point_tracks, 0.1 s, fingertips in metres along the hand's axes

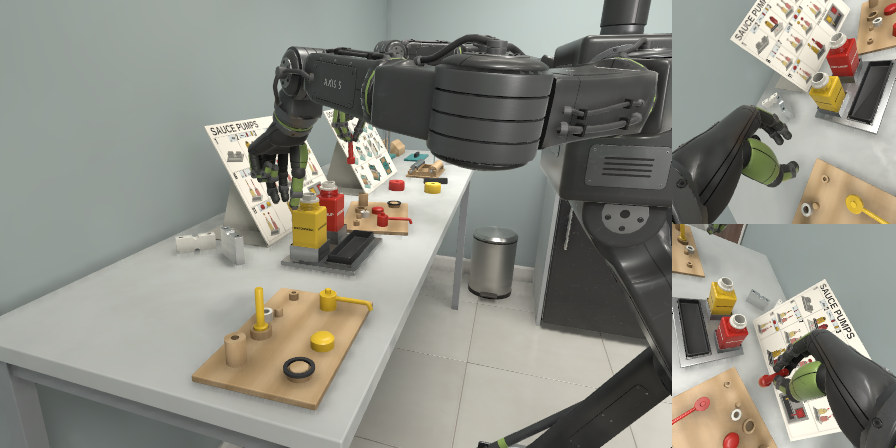R 38 -216 1137, -2 95 30, -92 10 -38, 3, tips 15 38 124, 23 55 125, 6 58 125, -10 42 56, -22 42 51. L -81 -44 762, -1 95 31, 54 27 -80, 33, tips 15 -23 124, 24 -71 126, 6 -71 126, -10 -40 66, -21 -39 59. Base. Camera 372, 0 -95 -31
0: (351.8, 84.8, 1.100)
1: (354.6, 135.4, 1.141)
2: (346.3, 135.7, 1.132)
3 thumb: (0.015, 0.038, 0.124)
4 index: (0.023, 0.055, 0.125)
5 middle: (0.006, 0.058, 0.125)
6 ring: (-0.010, 0.042, 0.056)
7 little: (-0.022, 0.042, 0.051)
10: (284.0, 122.7, 0.724)
11: (293.5, 200.2, 0.740)
12: (278.8, 193.1, 0.783)
13 thumb: (0.015, -0.023, 0.124)
14 index: (0.024, -0.071, 0.126)
15 middle: (0.006, -0.071, 0.126)
16 ring: (-0.010, -0.040, 0.066)
17 little: (-0.021, -0.039, 0.059)
base: (0.000, 0.000, 0.000)

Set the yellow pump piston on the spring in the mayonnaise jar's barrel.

0: (345.9, 83.4, 1.059)
1: (347.5, 136.0, 1.099)
2: (339.8, 136.1, 1.091)
3 thumb: (0.016, 0.046, 0.121)
4 index: (0.022, 0.051, 0.124)
5 middle: (0.006, 0.053, 0.123)
7 little: (-0.021, 0.042, 0.051)
10: (274.2, 129.3, 0.677)
11: (284.6, 211.8, 0.693)
12: (269.9, 204.0, 0.734)
14 index: (0.024, -0.070, 0.126)
15 middle: (0.006, -0.070, 0.126)
